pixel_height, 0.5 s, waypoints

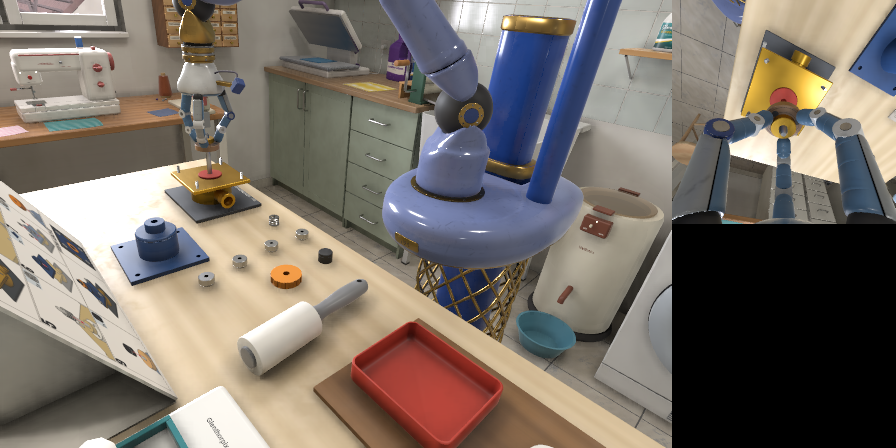R -256 264 831, 0 100 0, -83 0 -56, 33, tips 0 -23 147, 22 12 147, -22 12 147. Base. Camera 410, 3 48 88, 100 -6 0

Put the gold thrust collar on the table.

R206142134500500500485t500508497i488494495m513494495 B500500500
